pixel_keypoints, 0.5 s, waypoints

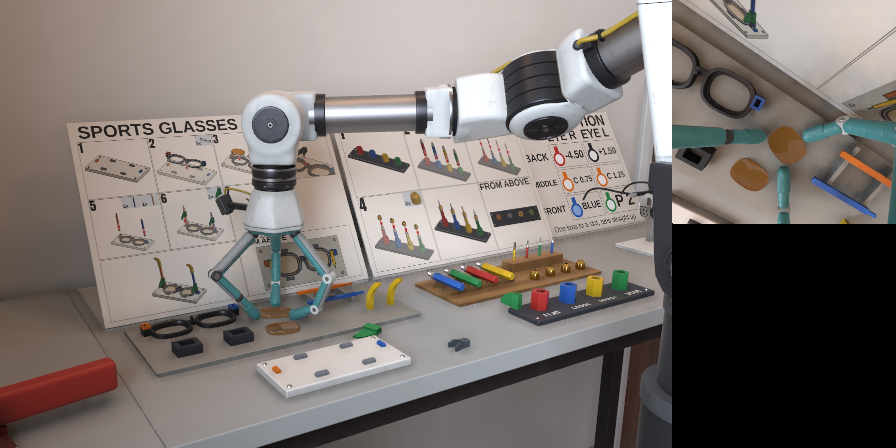R -86 147 989, -2 97 25, 83 -13 54, 47, tips 0 -30 168, 26 15 168, -26 15 168. Camera 369, 0 -97 -24

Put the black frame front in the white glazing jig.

R438520497416649496460635499t500500500i500500500m500500500
